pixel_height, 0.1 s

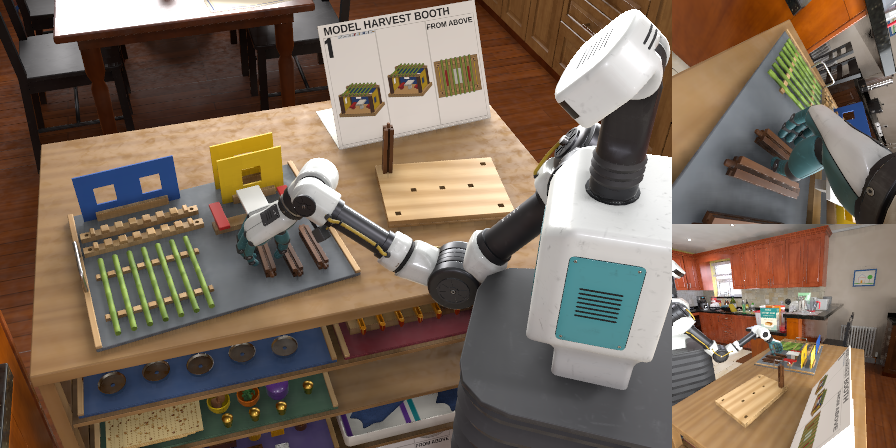R -162 1045 1159, -8 96 25, -96 0 -29, 34, tips 15 23 124, 21 71 126, 4 72 125, -13 72 122, -28 74 110. Base. Camera 1076, -1 64 77, 100 2 0

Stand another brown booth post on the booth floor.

R265257027500500500501t500499500i500499500m500500500r500500500l500501500 B500500500
